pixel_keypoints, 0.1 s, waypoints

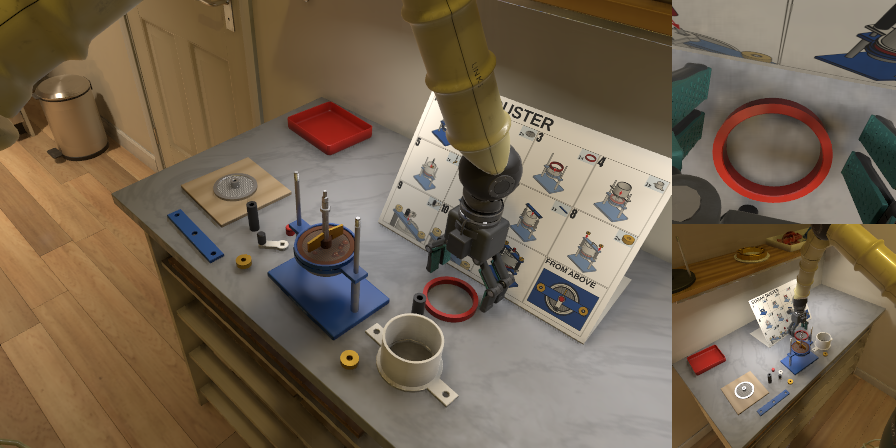R 217 98 894, 0 76 65, 64 50 -58, 103. Base. Camera 680, 0 -76 -65

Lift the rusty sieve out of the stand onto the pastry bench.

R628484476590538479646598477 B500500500
